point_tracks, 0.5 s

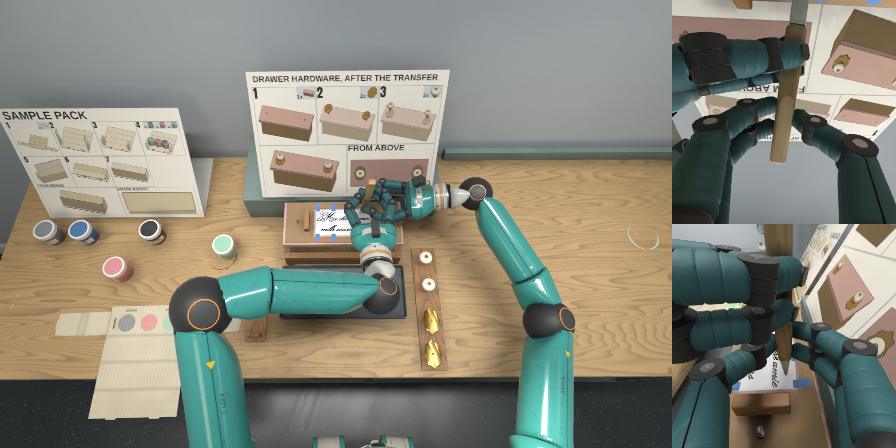R 70 -46 876, -98 8 18, 0 -91 42, 8, tips 0 -13 144, 12 12 145, -12 12 146. L 70 -64 827, -4 -81 59, -100 2 -3, 10, tips 0 14 145, 12 -12 146, -12 -14 146. Base. Camera 956, 0 -42 -91
0: (419.9, 197.8, 0.855)
1: (366.1, 208.3, 0.870)
2: (365.7, 197.4, 0.882)
3: (0.000, -0.013, 0.144)
4: (0.012, 0.012, 0.145)
5: (-0.012, 0.012, 0.146)
10: (373.0, 239.8, 0.757)
11: (360.9, 193.1, 0.827)
12: (374.7, 192.8, 0.828)
13: (0.000, 0.014, 0.145)
14: (0.012, -0.012, 0.146)
15: (-0.012, -0.014, 0.146)
base: (0.000, 0.000, 0.000)

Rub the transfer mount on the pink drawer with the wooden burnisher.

0: (383.5, 197.5, 0.857)
1: (330.5, 206.9, 0.875)
2: (330.5, 199.0, 0.883)
3: (0.000, 0.009, 0.133)
4: (0.012, -0.008, 0.135)
5: (-0.012, -0.007, 0.137)
10: (329.9, 240.8, 0.759)
11: (323.8, 194.3, 0.829)
12: (333.2, 194.1, 0.830)
13: (0.000, -0.012, 0.131)
14: (0.012, 0.010, 0.135)
15: (-0.012, 0.007, 0.136)
